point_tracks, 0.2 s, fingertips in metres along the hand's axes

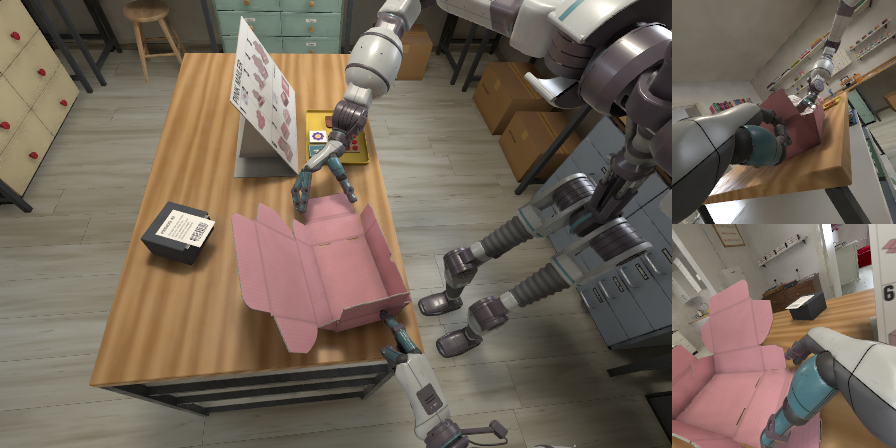R -24 -60 899, 19 98 4, -96 20 -20, 119, tips 22 -14 152, 30 129 154, 6 130 154. L 113 273 700, -38 -8 92, 34 91 22, 0, tips 44 -96 117, 41 -138 149, 8 -50 80. Base. Camera 1574, 6 -56 -83
0: (317.5, 157.5, 0.894)
1: (350.2, 196.2, 0.913)
2: (301.2, 205.7, 0.885)
3 thumb: (0.022, -0.014, 0.152)
4 index: (0.030, 0.129, 0.154)
5 middle: (0.006, 0.130, 0.154)
10: (422.9, 380.7, 0.590)
11: (389.3, 355.0, 0.703)
12: (386.4, 347.2, 0.698)
13 thumb: (0.044, -0.096, 0.117)
14 index: (0.041, -0.138, 0.149)
15 middle: (0.008, -0.050, 0.080)
base: (0.000, 0.000, 0.000)

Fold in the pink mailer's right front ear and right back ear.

0: (316.7, 158.2, 0.895)
1: (349.5, 196.8, 0.914)
2: (300.5, 206.3, 0.886)
3 thumb: (0.022, -0.013, 0.152)
4 index: (0.030, 0.130, 0.154)
5 middle: (0.006, 0.129, 0.155)
10: (419.7, 377.9, 0.602)
11: (388.0, 356.9, 0.715)
12: (385.0, 349.0, 0.712)
13 thumb: (0.045, -0.096, 0.117)
14 index: (0.037, -0.098, 0.155)
